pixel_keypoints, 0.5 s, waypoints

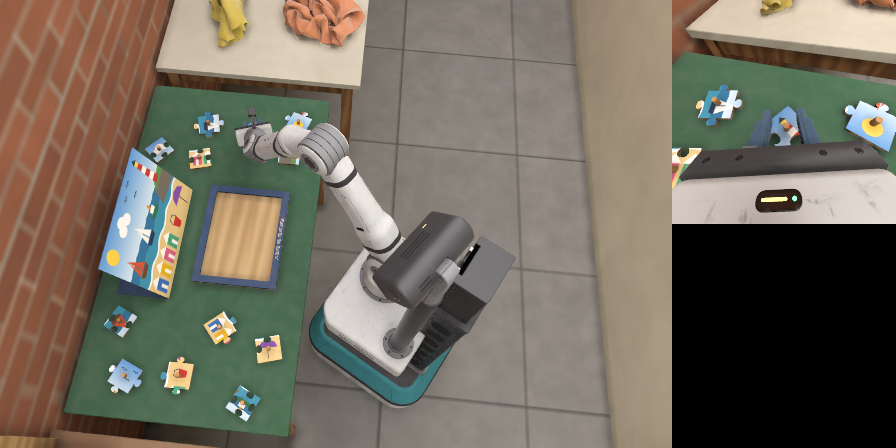R -275 -327 1753, -21 -49 85, 97 -22 11, 34. Base. Camera 1560, 1 -39 -92

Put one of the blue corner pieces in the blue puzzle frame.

R421378525415360525420358522 B500500500
